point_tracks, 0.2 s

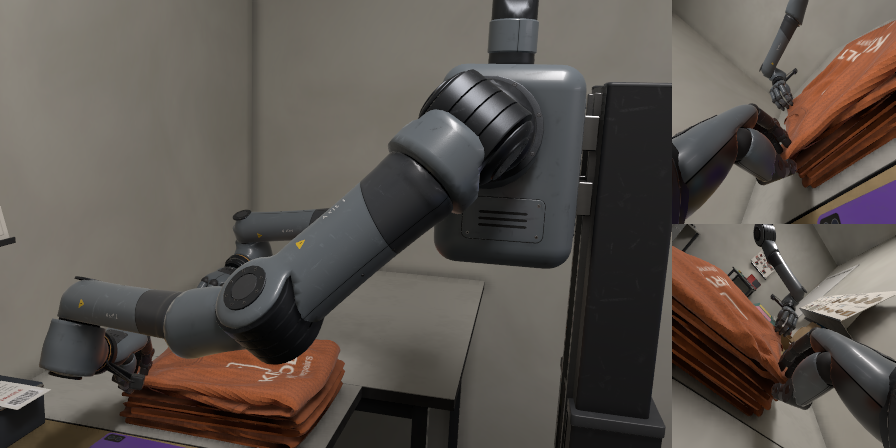R -258 205 1363, -34 90 -25, -22 -34 -91, 18, tips 17 30 123, 25 64 125, 6 64 124, -14 64 121. L -334 253 1098, -10 75 66, -23 62 -75, 18, tips 17 -29 124, 25 -64 125, 6 -64 125, -14 -64 121. Base. Camera 550, 3 -98 -18
0: (231.6, 269.1, 1.394)
1: (212.9, 324.8, 1.381)
2: (205.6, 321.0, 1.346)
3: (0.017, 0.030, 0.123)
4: (0.025, 0.064, 0.125)
5: (0.006, 0.064, 0.124)
6: (-0.014, 0.064, 0.121)
10: (125.1, 329.4, 1.019)
11: (127.8, 385.5, 1.084)
12: (138.4, 367.1, 1.112)
13: (0.017, -0.029, 0.124)
14: (0.025, -0.064, 0.125)
15: (0.006, -0.064, 0.125)
16: (-0.014, -0.064, 0.121)
base: (0.000, 0.000, 0.000)

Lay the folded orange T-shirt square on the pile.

0: (234.5, 266.2, 1.403)
1: (216.2, 321.6, 1.391)
2: (208.6, 317.6, 1.354)
3: (0.017, 0.029, 0.123)
4: (0.025, 0.065, 0.125)
5: (0.006, 0.066, 0.124)
6: (-0.014, 0.065, 0.121)
10: (120.9, 329.5, 1.007)
11: (123.6, 386.7, 1.071)
12: (134.9, 367.3, 1.101)
13: (0.017, -0.028, 0.124)
14: (0.025, -0.066, 0.125)
15: (0.006, -0.066, 0.125)
